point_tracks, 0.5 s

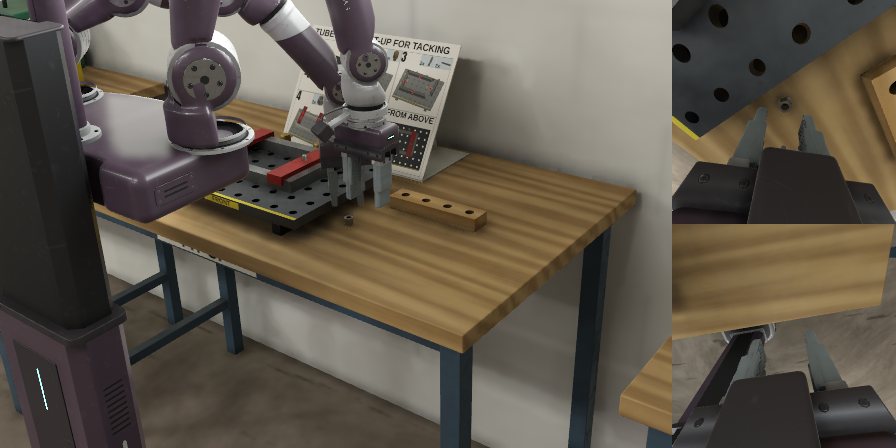R 52 -49 1398, 4 90 44, 77 25 -59, 48. L 21 -52 1664, 5 89 45, 100 -8 5, 39. Base. Camera 1603, -5 -90 -44
0: (364.8, 122.8, 1.345)
1: (350.5, 188.3, 1.417)
2: (383.5, 197.9, 1.378)
10: (343.3, 137.8, 1.610)
11: (361.3, 194.7, 1.666)
12: (330.8, 197.2, 1.663)
base: (0.000, 0.000, 0.000)

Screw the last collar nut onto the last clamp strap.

0: (364.6, 122.9, 1.345)
1: (350.4, 188.4, 1.417)
2: (383.4, 198.0, 1.377)
10: (343.2, 144.4, 1.617)
11: (361.6, 201.0, 1.671)
12: (331.3, 203.6, 1.668)
